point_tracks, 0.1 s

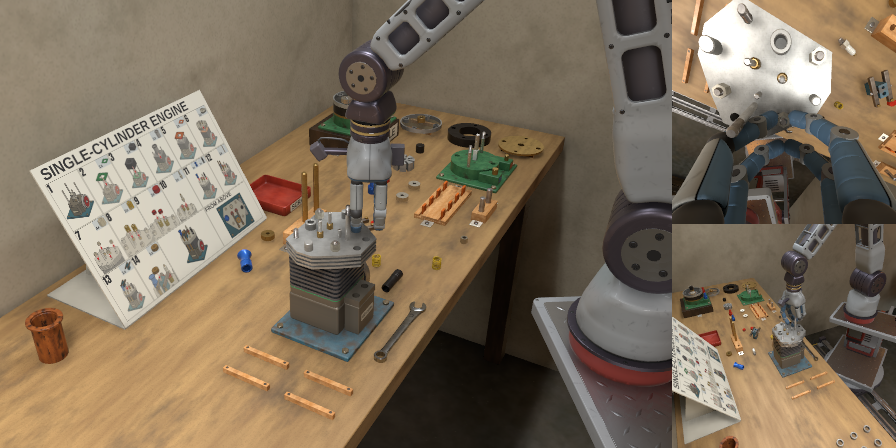R 51 -5 1117, 0 85 52, 3 -52 85, 9, tips 19 -13 146, 18 12 146, -18 6 144, -18 -7 144. Base. Camera 761, 0 -86 -52
0: (368.5, 152.4, 1.055)
1: (366.6, 224.5, 1.105)
2: (366.5, 215.1, 1.130)
3: (0.019, -0.013, 0.146)
4: (0.018, 0.012, 0.146)
5: (-0.018, 0.006, 0.144)
6: (-0.018, -0.007, 0.144)
base: (0.000, 0.000, 0.000)

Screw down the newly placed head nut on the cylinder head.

0: (368.6, 152.0, 1.056)
1: (367.7, 223.7, 1.107)
2: (365.7, 215.1, 1.130)
3: (0.019, -0.012, 0.145)
4: (0.018, 0.012, 0.145)
5: (-0.018, 0.006, 0.143)
6: (-0.018, -0.007, 0.143)
